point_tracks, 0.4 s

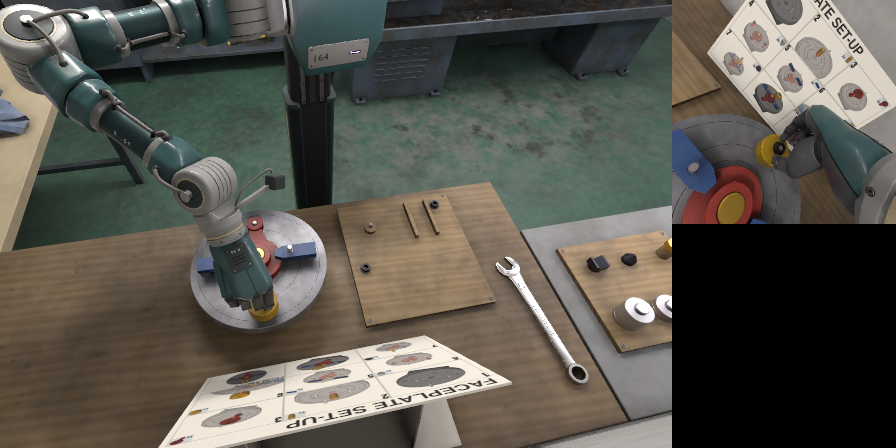R -132 125 670, -3 58 82, 49 72 -49, 13, tips 15 27 124, 16 66 125, 7 44 68, -10 41 61, -22 40 54. Base. Camera 734, 2 -58 -82
0: (249.1, 260.5, 0.572)
1: (256.0, 286.8, 0.678)
2: (263.5, 302.2, 0.662)
3: (0.015, 0.027, 0.124)
4: (0.016, 0.066, 0.125)
5: (0.007, 0.044, 0.068)
6: (-0.010, 0.041, 0.061)
7: (-0.022, 0.040, 0.054)
base: (0.000, 0.000, 0.000)

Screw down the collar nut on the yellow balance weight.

0: (247.8, 261.5, 0.571)
1: (251.2, 290.6, 0.674)
2: (266.6, 299.9, 0.665)
4: (0.015, 0.067, 0.125)
5: (0.006, 0.044, 0.073)
6: (-0.010, 0.041, 0.064)
7: (-0.022, 0.040, 0.057)
